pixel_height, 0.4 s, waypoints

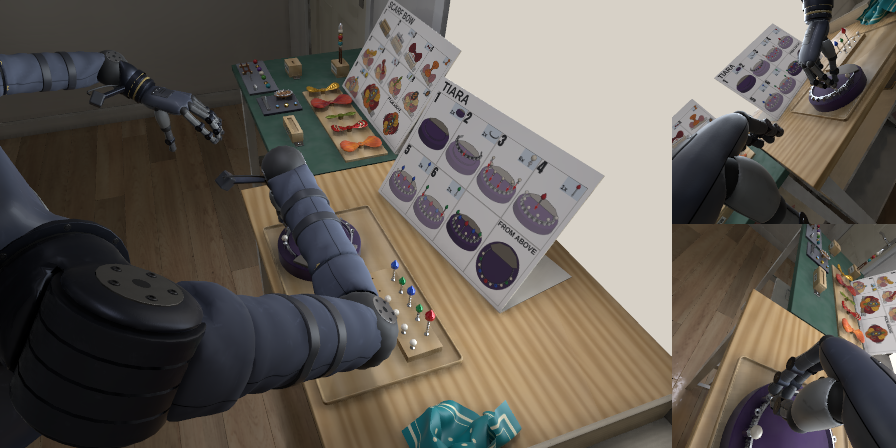R -98 660 770, 5 100 0, -11 0 99, 0, tips 15 41 124, 24 54 126, 6 56 126, -10 41 62, -22 41 55. L -313 593 951, 34 94 -8, -91 35 22, 96, tips 15 12 123, 21 -106 124, 4 -106 125, -13 -107 122, -28 -104 102. Base. Camera 738, 0 66 75, 100 -1 0

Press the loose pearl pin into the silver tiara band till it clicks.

R284210087500500500518t500489501i500509499m500506499r500499503l500499504 L192141145t500500500 B500500500
